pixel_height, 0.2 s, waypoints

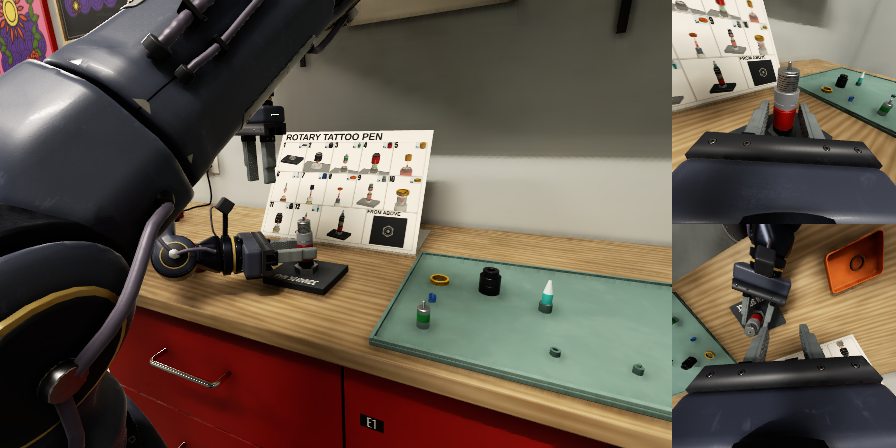R -143 91 635, 0 100 0, -73 0 69, 44. L -64 228 606, 92 9 39, 39 0 -92, 42. Base. Camera 288, -1 29 96, 100 3 0

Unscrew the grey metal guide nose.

R267176195500519500503 L305248061 B500500500
